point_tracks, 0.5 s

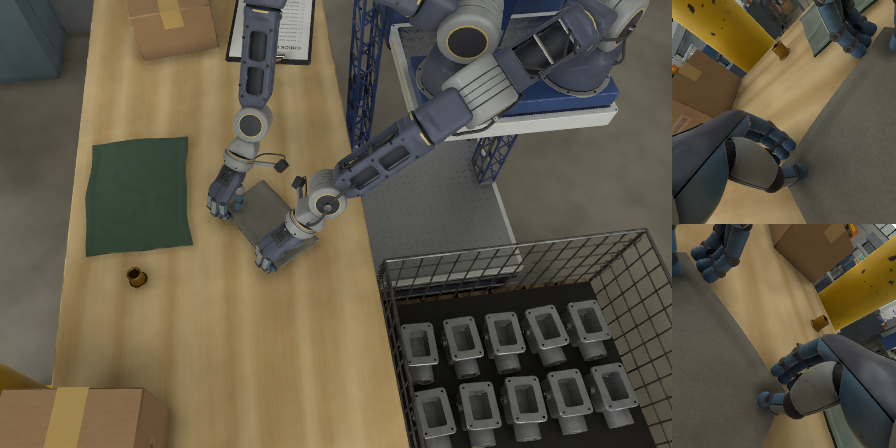R -231 -29 1190, -5 56 83, -62 64 -46, 20, tips 12 20 105, 18 53 106, 4 54 105, -11 53 103. L -132 69 1139, -11 49 86, 85 -41 34, 17, tips 13 -25 105, 18 -55 105, 4 -55 105, -10 -54 102. Camera 1049, 3 -49 -87
0: (223.7, 175.8, 1.091)
1: (236.8, 204.3, 1.200)
2: (223.8, 215.8, 1.181)
3: (0.012, 0.020, 0.105)
4: (0.018, 0.053, 0.106)
5: (0.004, 0.054, 0.105)
6: (-0.011, 0.053, 0.103)
10: (272.9, 228.3, 1.036)
11: (280.1, 252.2, 1.145)
12: (264.5, 259.7, 1.133)
13: (0.013, -0.025, 0.105)
14: (0.018, -0.055, 0.105)
15: (0.004, -0.055, 0.105)
16: (-0.010, -0.054, 0.102)

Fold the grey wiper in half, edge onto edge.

0: (223.7, 176.2, 1.091)
1: (233.5, 207.5, 1.196)
2: (227.1, 213.2, 1.186)
3: (0.013, 0.031, 0.105)
4: (0.018, 0.041, 0.105)
5: (0.004, 0.043, 0.106)
6: (-0.011, 0.041, 0.102)
10: (272.9, 228.5, 1.036)
11: (276.5, 254.1, 1.143)
12: (268.1, 258.1, 1.136)
13: (0.013, -0.034, 0.105)
14: (0.018, -0.047, 0.105)
15: (0.004, -0.047, 0.105)
16: (-0.010, -0.043, 0.102)
